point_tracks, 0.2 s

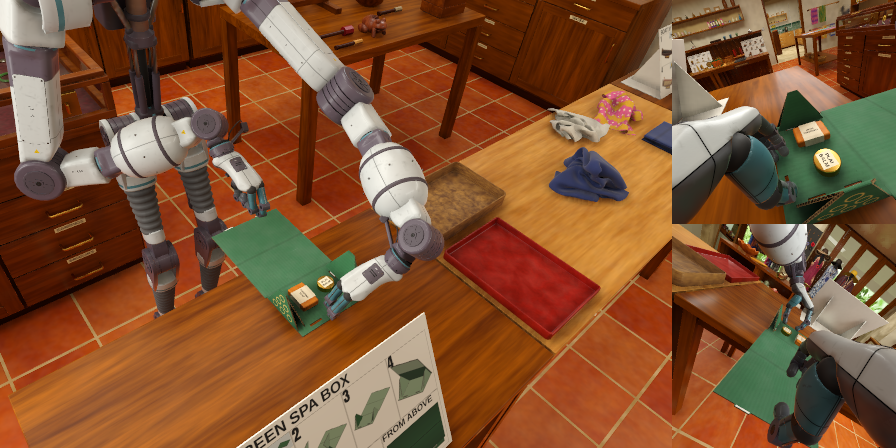R -230 -35 1347, 1 81 59, 66 44 -61, 28, tips 24 24 134, 24 92 135, 8 54 93. L 16 185 1193, -34 55 76, 72 -37 59, 44, tips 21 -26 153, 30 -90 155, 6 -91 154. Base. Camera 968, 9 -73 -68
0: (245.3, 172.0, 1.276)
1: (245.6, 206.5, 1.361)
2: (255.5, 214.0, 1.332)
3: (0.024, 0.024, 0.134)
4: (0.024, 0.092, 0.135)
5: (0.008, 0.054, 0.093)
10: (360.6, 276.3, 1.102)
11: (351.0, 293.5, 1.212)
12: (332.3, 305.8, 1.174)
13: (0.021, -0.026, 0.153)
14: (0.030, -0.090, 0.155)
15: (0.006, -0.091, 0.154)
base: (0.000, 0.000, 0.000)

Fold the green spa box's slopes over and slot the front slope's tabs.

0: (244.9, 177.0, 1.294)
1: (245.1, 210.9, 1.379)
2: (254.7, 218.4, 1.349)
3: (0.024, 0.024, 0.133)
10: (359.2, 279.8, 1.109)
11: (350.4, 295.7, 1.221)
12: (330.3, 308.9, 1.181)
13: (0.019, -0.025, 0.154)
14: (0.030, -0.091, 0.155)
15: (0.005, -0.097, 0.157)
